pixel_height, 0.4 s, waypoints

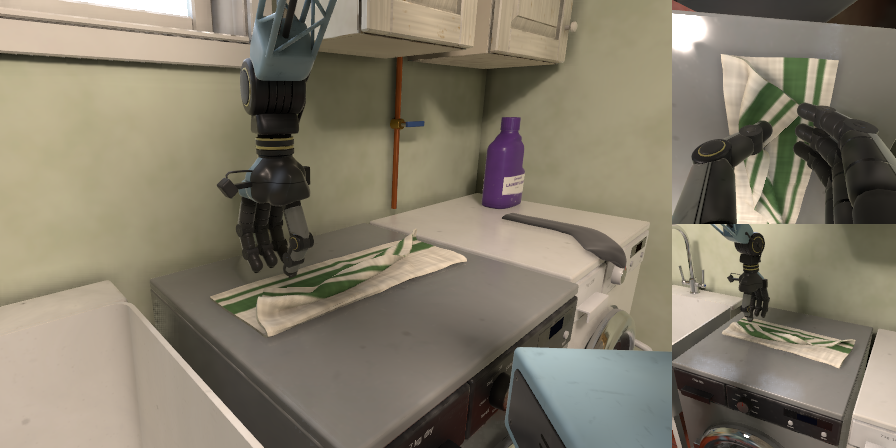R -95 252 656, 0 100 1, -68 -1 73, 30, tips 0 -28 176, 30 26 178, 0 25 178, -30 26 178. Camera 326, 0 28 96, 100 0 0

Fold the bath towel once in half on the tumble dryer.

R275261070500497501501t500499500i500500500m500500500r500500500
